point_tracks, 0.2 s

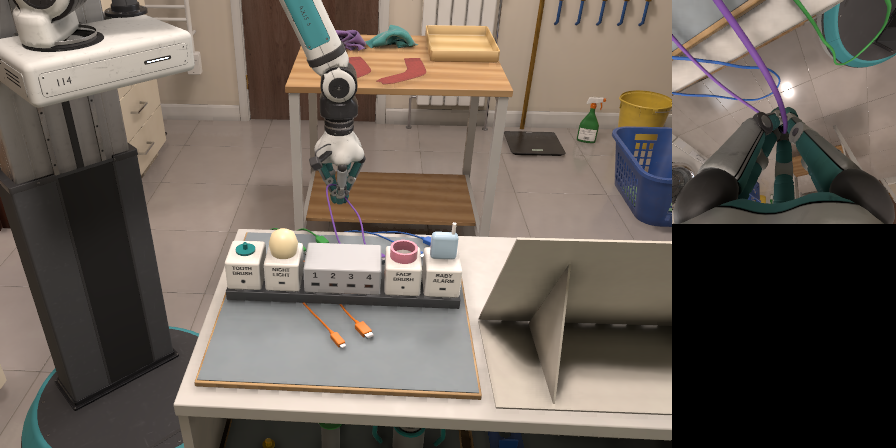R 7 -62 1370, 0 85 52, -14 -52 84, 2, tips 0 -8 149, 7 -1 150, 5 9 152, -6 8 152, -8 -2 151. Base. Camera 1560, 0 -85 -53
0: (338.1, 142.6, 1.307)
1: (338.9, 196.5, 1.360)
2: (337.4, 191.4, 1.379)
3: (0.000, -0.008, 0.149)
4: (0.007, -0.001, 0.150)
5: (0.005, 0.009, 0.152)
6: (-0.006, 0.008, 0.152)
7: (-0.008, -0.002, 0.151)
base: (0.000, 0.000, 0.000)

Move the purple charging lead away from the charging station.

0: (336.1, 150.4, 1.326)
1: (337.3, 203.6, 1.378)
2: (335.6, 197.6, 1.400)
3: (0.000, 0.008, 0.141)
4: (-0.012, 0.004, 0.140)
5: (-0.008, -0.010, 0.140)
6: (0.008, -0.010, 0.140)
7: (0.013, 0.004, 0.140)
